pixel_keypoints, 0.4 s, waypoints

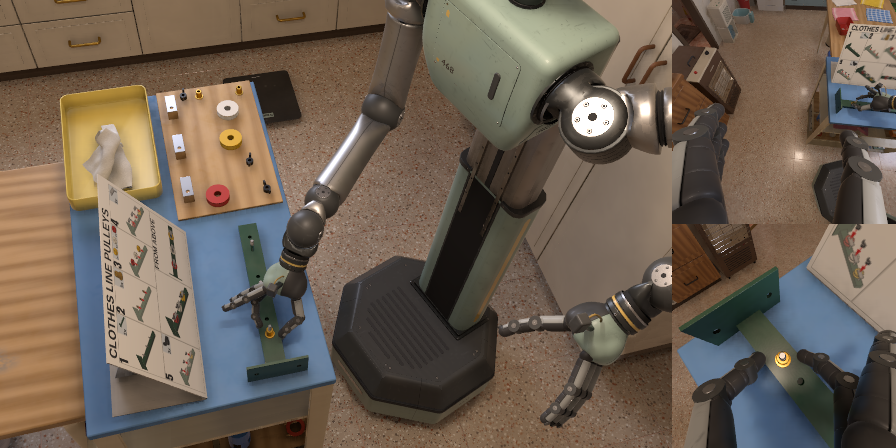R -141 218 1506, -34 89 30, -91 -39 12, 36, tips 0 -31 145, 23 99 132, 0 23 147, -23 100 132. L 291 219 1040, -72 59 37, -32 -76 57, 126, tips 0 76 145, 23 -74 147, 0 -74 147, -23 -74 147. Base. Camera 1431, 7 -56 -83

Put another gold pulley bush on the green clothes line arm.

R452531484441612485422596486t500505500i500504496m500500500r500503498 L762654500 B500500500
